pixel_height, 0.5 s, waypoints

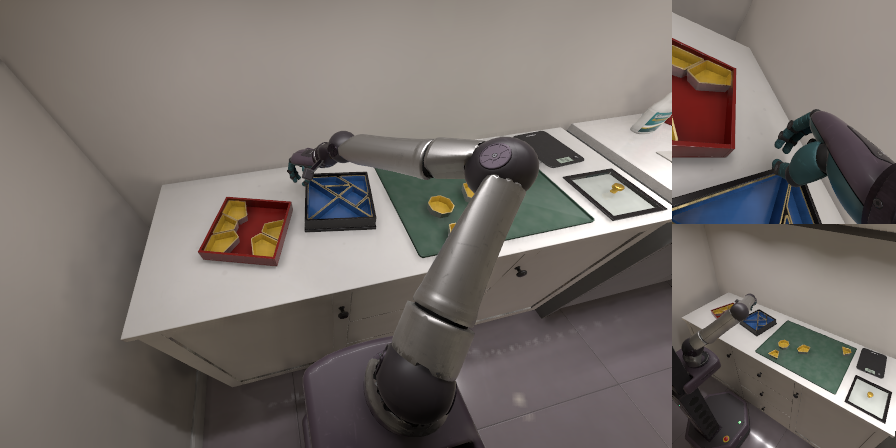R -112 563 640, -15 98 15, -80 -21 56, 14, tips 15 32 124, 24 61 125, 7 61 125, -10 40 66, -22 39 60. Base. Camera 652, 0 77 63, 100 0 0

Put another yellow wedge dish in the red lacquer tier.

R352166089484585492499t500500500i500501500m500500500r500500500l501501499 B500500500
